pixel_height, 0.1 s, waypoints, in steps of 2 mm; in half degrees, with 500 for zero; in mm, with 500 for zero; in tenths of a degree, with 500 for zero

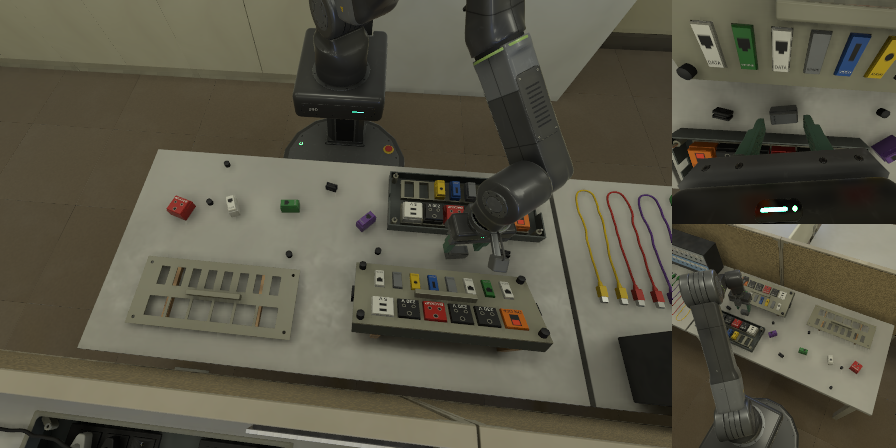R 260 652 245, 0 100 0, -100 0 -5, 54. Base. Camera 1430, -2 91 42, 100 2 0

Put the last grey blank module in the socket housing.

R457249374501499500506 B500500500
